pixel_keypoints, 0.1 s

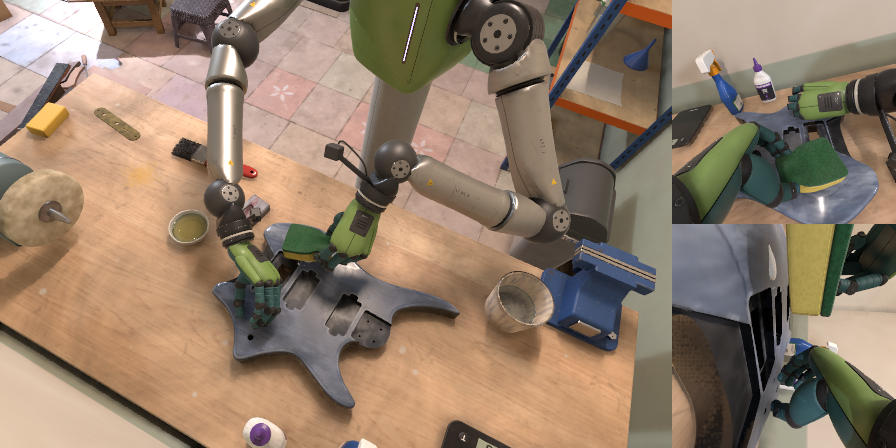R -158 170 735, -28 95 11, 92 30 -25, 28, tips 14 26 124, 21 68 126, 4 69 126, -12 69 122, -28 71 109. L -22 48 766, -43 36 83, 23 -84 49, 32, tips 14 -17 125, 24 -65 126, 6 -64 127, -10 -41 65, -22 -39 59. Camera 788, 7 -50 -86

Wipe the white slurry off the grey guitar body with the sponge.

R431545502403628503427642501t501500501i500500500m500500500r500500500l500500500 L516510513489529506485553516t501491499i499505499m500505498r500500500l500500500
